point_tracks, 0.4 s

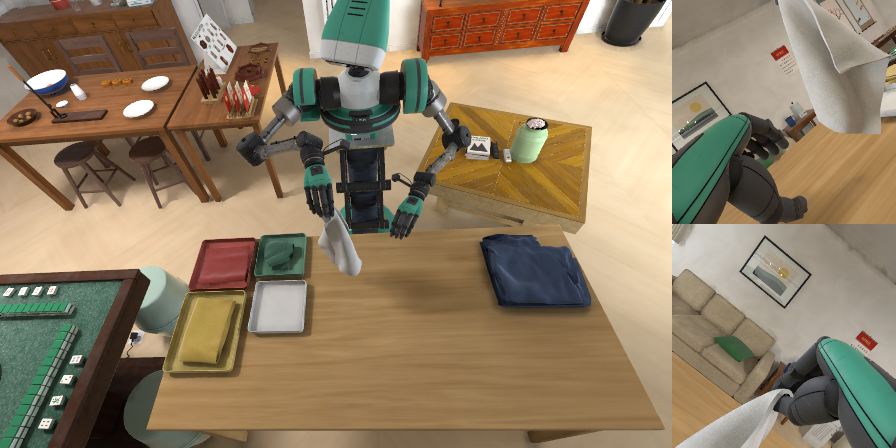R -17 -35 917, 18 94 28, 10 26 -96, 0, tips 15 37 125, 20 51 126, 4 49 127, -12 47 122, -28 49 110. L 215 27 1149, -26 92 29, 42 -16 89, 60, tips 15 -9 124, 21 -84 125, 4 -84 125, -12 -85 121, -27 -87 109. Base. Camera 1108, -9 -61 -79
0: (320.5, 168.8, 0.884)
1: (328.6, 210.0, 0.927)
2: (329.1, 211.6, 0.908)
3: (0.015, 0.037, 0.125)
4: (0.020, 0.051, 0.126)
5: (0.004, 0.049, 0.127)
6: (-0.012, 0.047, 0.122)
7: (-0.028, 0.049, 0.110)
10: (406.9, 198.7, 1.114)
11: (398.6, 228.5, 1.185)
12: (392.9, 232.7, 1.114)
13: (0.015, -0.009, 0.124)
14: (0.021, -0.084, 0.125)
15: (0.004, -0.084, 0.125)
16: (-0.012, -0.085, 0.121)
17: (-0.027, -0.087, 0.109)
base: (0.000, 0.000, 0.000)

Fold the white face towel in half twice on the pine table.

0: (326.6, 168.8, 0.882)
1: (335.2, 210.0, 0.924)
2: (336.1, 211.5, 0.905)
3: (0.017, 0.062, 0.115)
4: (0.020, 0.039, 0.121)
5: (0.005, 0.041, 0.123)
6: (-0.012, 0.047, 0.121)
7: (-0.028, 0.050, 0.110)
10: (409.2, 194.7, 1.141)
11: (397.6, 225.9, 1.195)
12: (391.5, 225.0, 1.123)
